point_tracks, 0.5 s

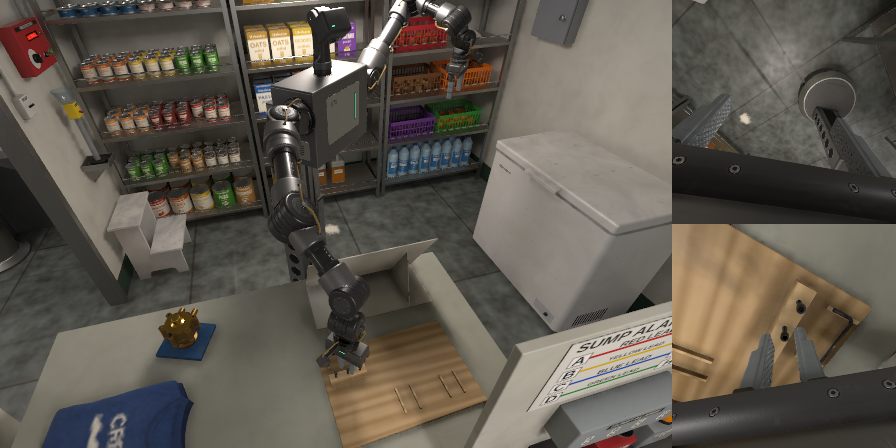R 33 401 1001, 4 78 63, -84 -32 44, 24. L 510 -570 1533, 3 78 63, -54 54 -64, 110. Base. Camera 1023, -4 -78 -63
0: (346.0, 341.3, 0.925)
1: (353.4, 369.3, 0.991)
2: (340.2, 361.6, 1.010)
10: (458.3, 61.3, 1.457)
11: (448.1, 95.6, 1.491)
12: (458.0, 86.3, 1.575)
base: (0.000, 0.000, 0.000)

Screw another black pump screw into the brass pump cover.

0: (345.9, 342.7, 0.930)
1: (353.4, 370.5, 0.996)
2: (340.2, 362.9, 1.015)
10: (458.3, 61.3, 1.457)
11: (448.1, 95.6, 1.491)
12: (457.9, 86.3, 1.575)
